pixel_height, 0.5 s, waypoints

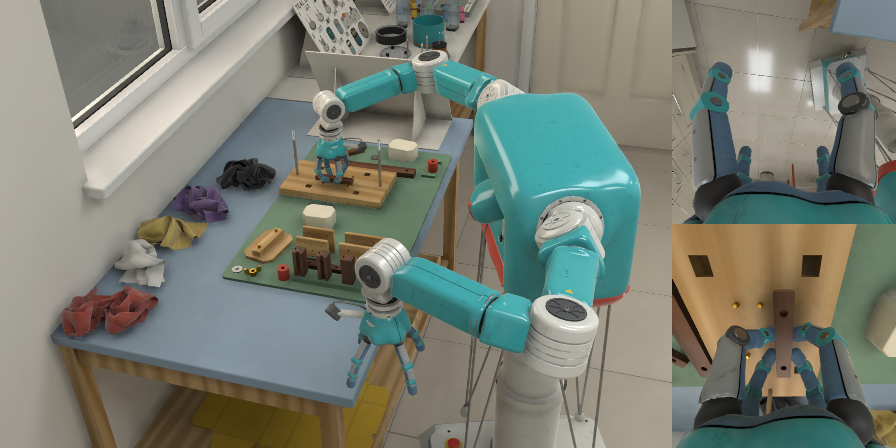R -75 1164 1913, -1 100 0, -91 0 -42, 23, tips 0 -18 122, 18 0 122, 0 18 122, -19 0 122. L 29 1003 1024, 0 100 0, -54 0 84, 126, tips 0 73 123, 73 0 123, 0 -73 123, -73 0 123. Base. Camera 1224, -3 57 82, 100 6 0

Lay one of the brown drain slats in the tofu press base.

R332179051500499500485t500511495i483499492m500484492r517499492 L385362221500500500500 B500500500
